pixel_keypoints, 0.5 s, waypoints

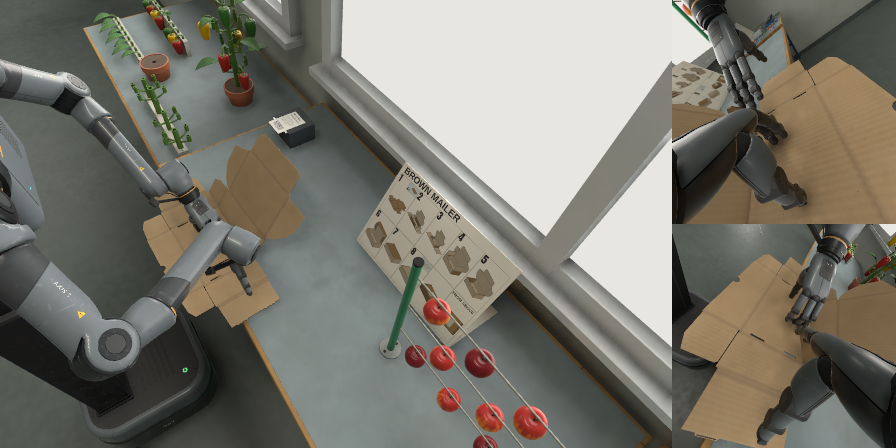R -258 146 1172, 9 76 64, -41 -56 72, 96, tips 17 -13 122, 34 144 94, 6 152 103, -22 144 96. L -394 40 1311, -1 61 80, -77 -51 38, 77, tips 17 2 123, 28 -92 124, 6 -92 124, -17 -93 121. Base. Camera 1895, 2 -60 -80

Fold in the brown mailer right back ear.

R390525490406594490397552491t500500500i500499503m500501498r500500500 L363485509365511506381531510t500489501i500499501m500496502r500499500 B500500500
